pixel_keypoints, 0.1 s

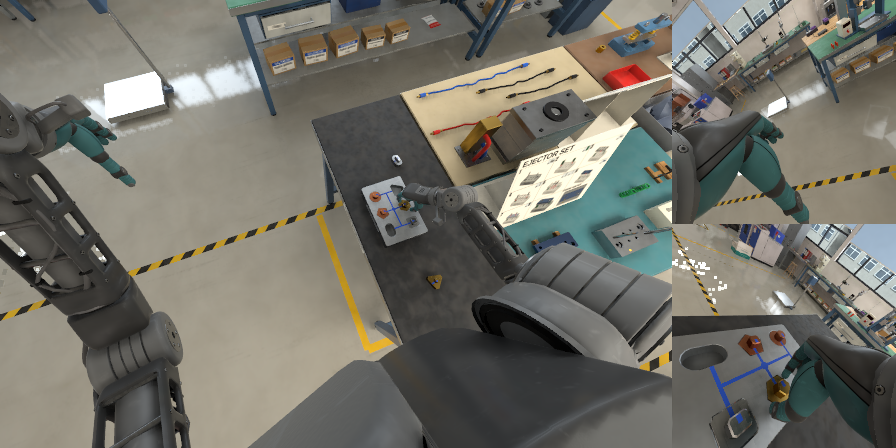R 265 -74 849, -1 28 96, -77 -62 17, 25, tips 15 19 124, 15 73 125, 6 43 73, -10 41 65. L -408 -123 416, 0 31 95, 59 77 -25, 96, tips 15 12 123, 21 -106 124, 4 -106 125, -13 -107 122. Base. Camera 835, 0 -31 -95

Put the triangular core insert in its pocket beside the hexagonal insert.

R581448493572472495566464493t500501500i500500500m500500501r500500501 L199321500 B500500500
